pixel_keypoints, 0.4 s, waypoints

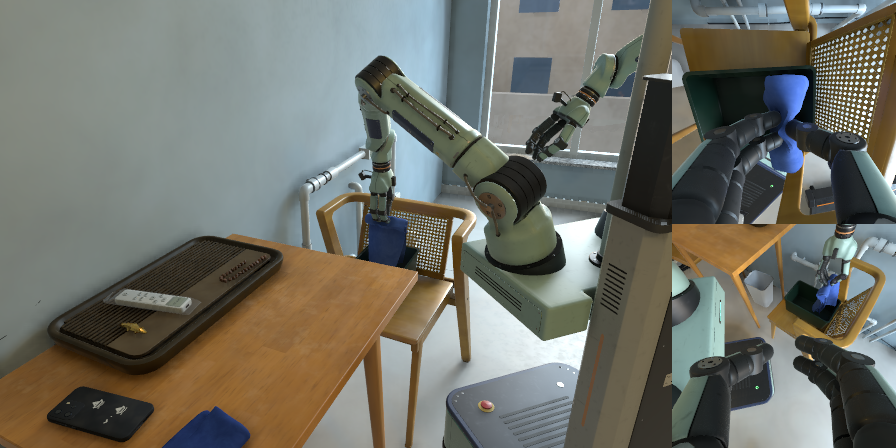R 587 -207 1422, -59 76 26, -7 -38 92, 26, tips 0 -25 176, 15 23 178, -15 24 178. L 166 -28 1685, 10 85 52, 45 -50 74, 3, tips 0 13 175, 15 -12 177, -15 -13 177. Camera 1384, -4 -91 -41

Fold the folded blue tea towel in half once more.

R730341500705396497696388503t500500500i500500500m500500500 L550447532552490529551493533t500493497i500505498m500504499
